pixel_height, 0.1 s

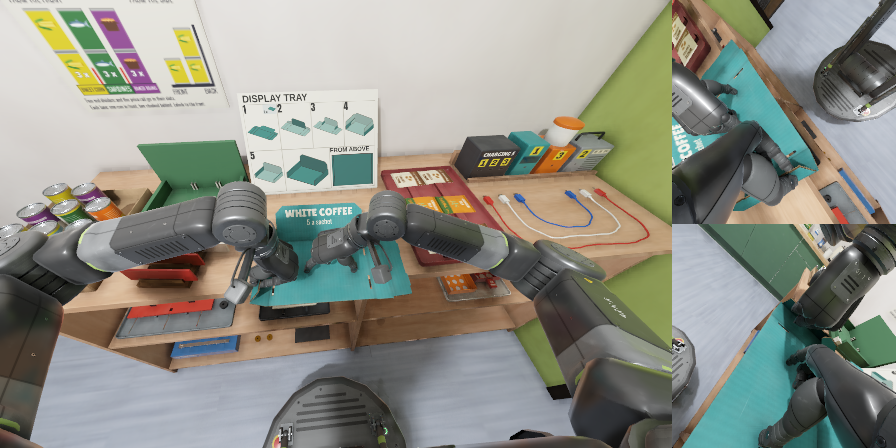R -13 483 286, -1 99 11, -100 -1 -2, 71, tips 15 -12 122, 15 103 124, 6 44 74, -10 40 66, -21 39 60. L -149 448 230, -54 84 4, -84 -53 -13, 1, tips 16 -25 124, 19 -37 120, 7 -45 63, -10 -43 56, -22 -42 51. Base. Head -5 44. Camera 496, 0 74 67, 100 -1 0

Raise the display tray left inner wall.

R329271004499500499485t503504501i501489503m500500500r500500499l500500499 L266284040500500499499t503470489i504517489m500500500r500500500l501501500 B500500500
